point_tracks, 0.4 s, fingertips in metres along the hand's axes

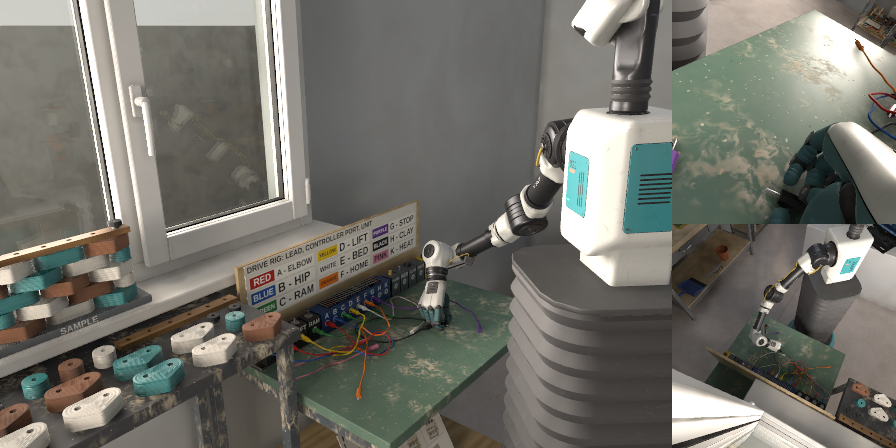R 318 302 1599, 27 95 15, -52 28 -81, 11, tips 17 29 107, 18 65 108, 6 43 74, -10 40 66, -21 39 59. Base. Camera 783, -4 -95 -30
0: (434.0, 288.4, 1.581)
1: (445.9, 324.6, 1.612)
2: (442.2, 329.1, 1.587)
3 thumb: (0.017, 0.029, 0.107)
4 index: (0.018, 0.065, 0.108)
5 middle: (0.006, 0.043, 0.074)
6 ring: (-0.010, 0.040, 0.066)
7 little: (-0.021, 0.039, 0.059)
base: (0.000, 0.000, 0.000)

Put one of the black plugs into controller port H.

0: (430.5, 288.2, 1.586)
1: (442.6, 324.1, 1.617)
2: (438.8, 328.7, 1.592)
